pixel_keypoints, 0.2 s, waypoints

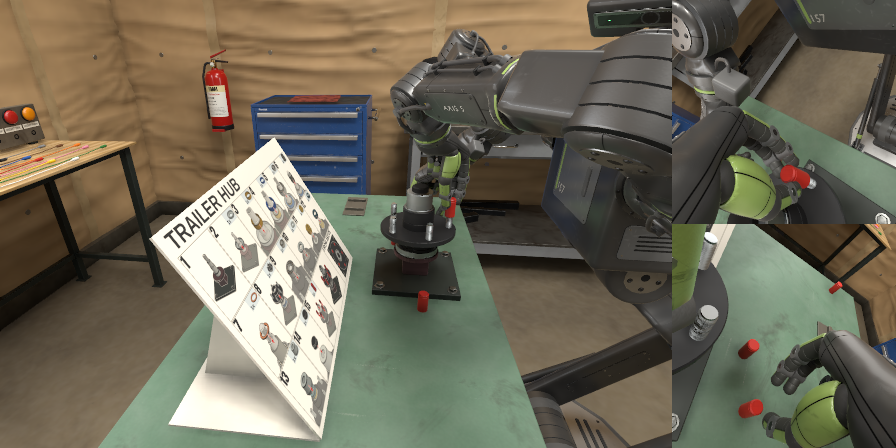R 214 -32 859, 4 90 44, -91 -15 38, 26, tips 15 26 124, 24 67 126, 6 67 125, -10 40 66, -21 39 60. L 207 -45 685, 6 91 42, -62 36 -70, 9, tips 14 -35 125, 24 -60 126, 6 -58 125, -10 -43 56, -22 -42 51. Base. Camera 423, -2 -90 -43

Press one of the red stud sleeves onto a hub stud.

R597401500601480502584476499t500501500i500500500m500501500r500500500l500500500 L617374510610475514614470504t503480493i498512496m500506498r500500500l500500500 B500500500
